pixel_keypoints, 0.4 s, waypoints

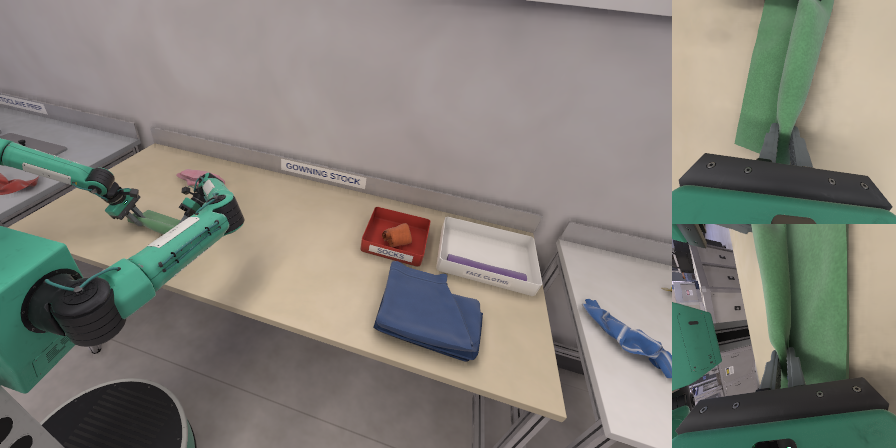R -576 28 1307, -50 85 -17, 12 26 96, 9. L -743 -13 1346, 25 62 74, -30 78 -55, 16. Base. Camera 901, 7 -78 -62

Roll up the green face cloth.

R362469500343509504345510496 L283461499303496501307489496
